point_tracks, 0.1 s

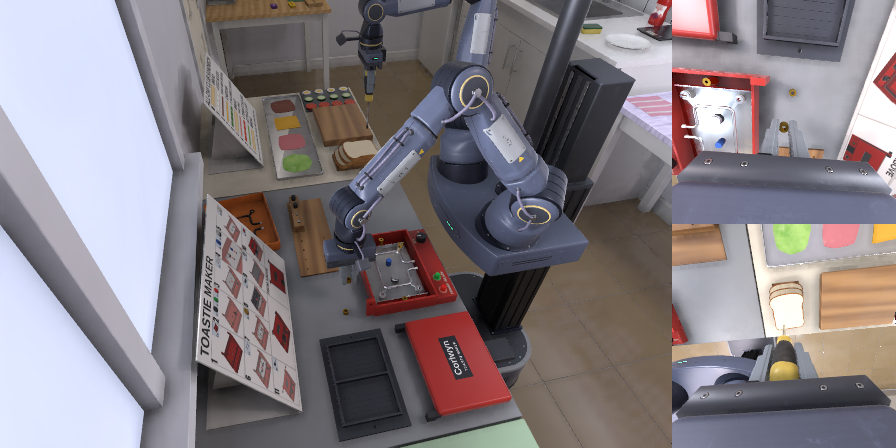R 101 -429 1298, 1 73 69, -20 -67 71, 29. L 31 129 999, 1 72 69, -98 14 -14, 13. Base. Camera 1691, -1 -73 -69
0: (369.4, 45.4, 1.216)
1: (369.6, 88.3, 1.280)
2: (365.5, 81.4, 1.316)
10: (348.7, 242.3, 0.916)
11: (341.0, 278.3, 0.996)
12: (354.5, 276.0, 1.001)
base: (0.000, 0.000, 0.000)

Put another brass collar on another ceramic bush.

0: (369.4, 45.3, 1.215)
1: (368.3, 86.2, 1.290)
2: (366.7, 83.3, 1.305)
10: (362.8, 238.0, 0.911)
11: (356.8, 274.0, 0.993)
12: (365.0, 272.6, 0.995)
